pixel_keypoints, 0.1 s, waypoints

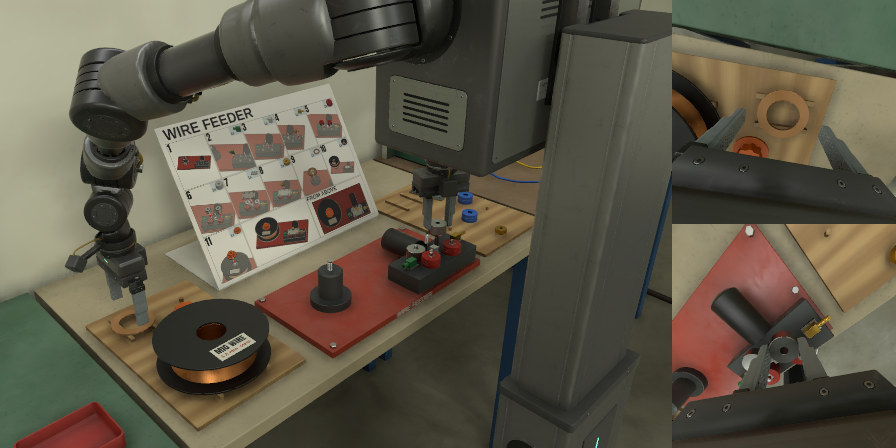R 220 -6 1354, 1 89 45, 96 -13 24, 38. L -391 154 1182, 1 89 46, -66 -34 67, 102. Base. Camera 731, -1 -89 -46

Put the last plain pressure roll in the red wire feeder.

R604422502596499506604497499 L283536500 B500500500
